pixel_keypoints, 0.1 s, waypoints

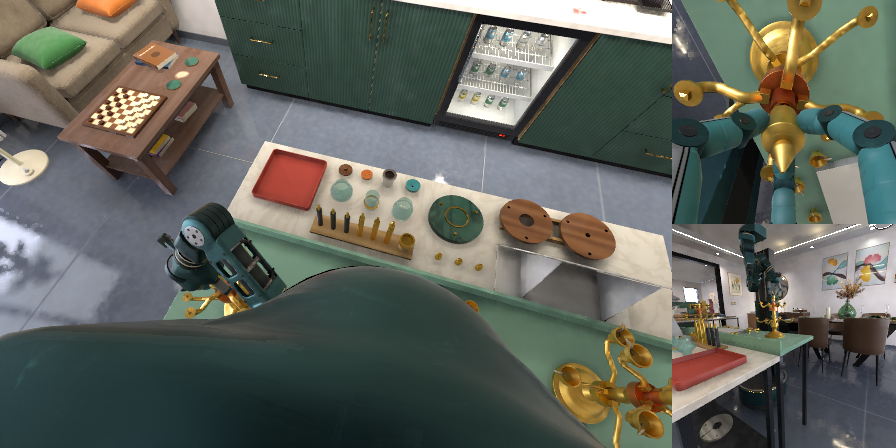R -283 136 688, 0 46 89, 91 -36 19, 26, tips 0 -22 152, 18 10 152, -19 11 151. Base. Camera 1719, 0 -46 -89

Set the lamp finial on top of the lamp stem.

R361559504375589506388581502t500516493i481491490m520493490 B500500500
